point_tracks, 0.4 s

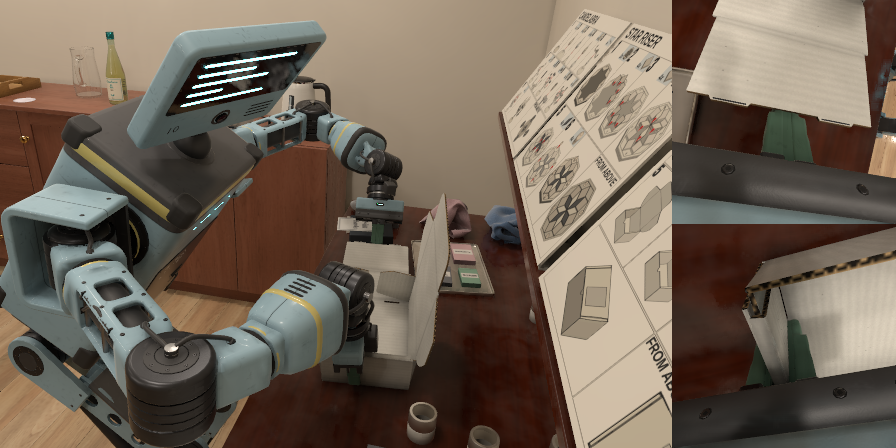R 33 265 943, 9 80 59, 12 -60 79, 9. L 94 63 1249, -10 97 -20, -99 -8 9, 0. Base. Camera 669, 4 -90 -43
0: (348.5, 326.5, 0.872)
1: (353.0, 379.8, 0.932)
2: (354.5, 366.4, 0.954)
10: (379.4, 200.5, 1.273)
11: (370.8, 249.6, 1.250)
12: (379.3, 250.4, 1.248)
base: (0.000, 0.000, 0.000)

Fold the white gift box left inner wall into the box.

0: (349.4, 319.9, 0.885)
1: (353.4, 376.2, 0.937)
2: (354.4, 367.8, 0.954)
10: (379.1, 201.9, 1.267)
11: (370.4, 251.3, 1.243)
12: (379.2, 252.1, 1.242)
